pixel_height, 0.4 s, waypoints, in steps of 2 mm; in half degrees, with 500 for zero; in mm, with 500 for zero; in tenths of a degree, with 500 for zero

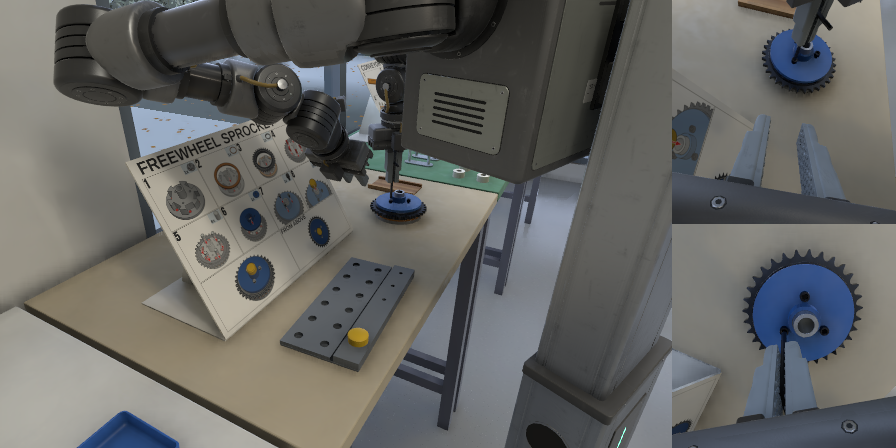R 130 376 978, 0 100 1, 98 0 21, 5. L 40 328 849, 37 71 61, 86 0 -52, 24. Base. Camera 1358, 0 45 89, 100 0 0

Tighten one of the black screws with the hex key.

R391178488500543500496 B500500500
